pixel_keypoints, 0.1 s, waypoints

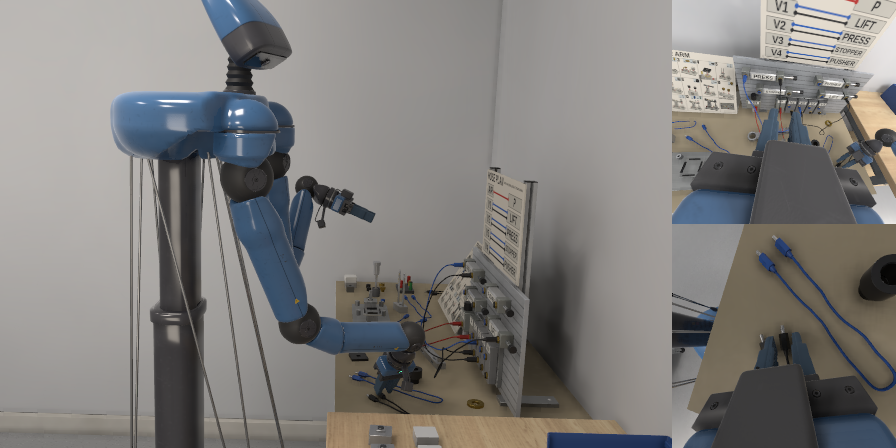R 130 449 1849, -26 74 62, 90 -4 43, 24. L 108 -23 2139, 90 42 -7, -15 16 -98, 19. Base. Camera 785, 3 -98 -17

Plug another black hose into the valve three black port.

R560709501539750501553746501 L499464500 B500500500
